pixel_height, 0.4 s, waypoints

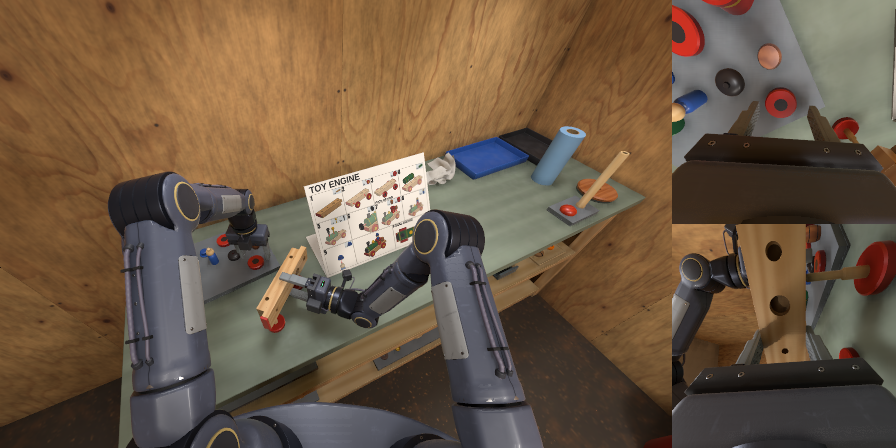R -133 656 405, -94 0 33, 0 100 -1, 56. L -254 706 542, 0 100 0, 100 0 -6, 70. Base. Camera 770, 0 72 69, 100 0 0

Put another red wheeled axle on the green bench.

R286285104499498500490 L254254064500500500500 B500500499
